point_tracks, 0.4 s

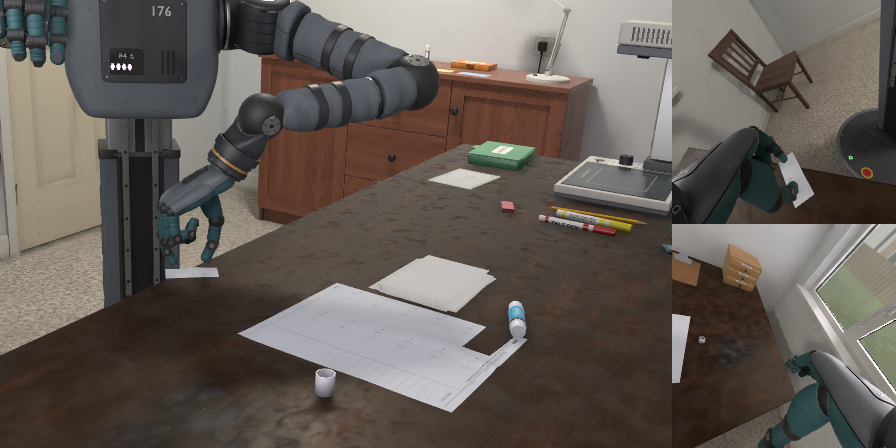R -284 -180 807, -6 95 30, 28 31 -91, 96, tips 15 -12 123, 21 106 124, 4 106 125, -13 107 122, -28 104 102. L -204 43 1124, 0 95 31, 99 -5 15, 17, tips 16 -25 124, 15 -71 126, 6 -43 74, -10 -40 66, -22 -39 59. Camera 420, 6 -95 -30
0: (45.6, -83.3, 0.770)
1: (54.1, 38.4, 0.859)
2: (49.5, 50.6, 0.754)
3: (0.015, -0.012, 0.123)
4: (0.021, 0.106, 0.124)
5: (0.004, 0.106, 0.125)
6: (-0.013, 0.107, 0.122)
7: (-0.028, 0.104, 0.102)
10: (184.5, 170.7, 1.087)
11: (202.7, 253.3, 1.127)
12: (175.7, 254.6, 1.122)
13: (0.016, -0.025, 0.124)
14: (0.015, -0.071, 0.126)
15: (0.006, -0.043, 0.074)
16: (-0.010, -0.040, 0.066)
17: (-0.022, -0.039, 0.059)

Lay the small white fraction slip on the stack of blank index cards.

0: (44.5, -82.8, 0.770)
1: (53.2, 39.0, 0.859)
2: (48.4, 51.2, 0.753)
10: (134.2, 173.2, 1.081)
11: (178.3, 248.0, 1.123)
12: (151.3, 256.7, 1.121)
13: (0.015, -0.023, 0.125)
14: (0.015, -0.072, 0.125)
17: (-0.021, -0.039, 0.059)
